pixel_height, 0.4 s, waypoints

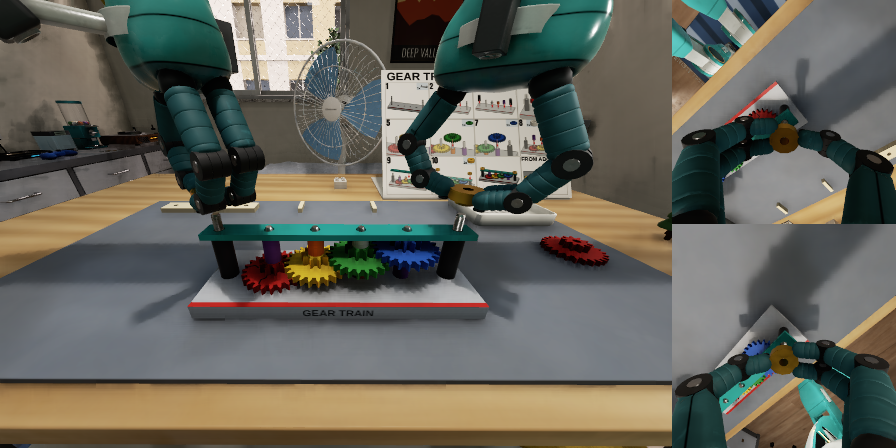R 114 70 187, 0 100 0, 72 0 -69, 19, tips 0 -20 129, 12 16 130, -12 15 130. L -110 71 186, 0 100 0, -75 0 66, 19, tips 0 21 129, 12 -14 130, -12 -16 130. Base. Head 0 26. Camera 170, 0 44 90, 100 0 0

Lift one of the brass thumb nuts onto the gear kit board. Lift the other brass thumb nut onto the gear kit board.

R508203100500550500485t500505497i500496498m500497499 L166204100500552500485t500496498i500502499m500504499 B500500500 E501500
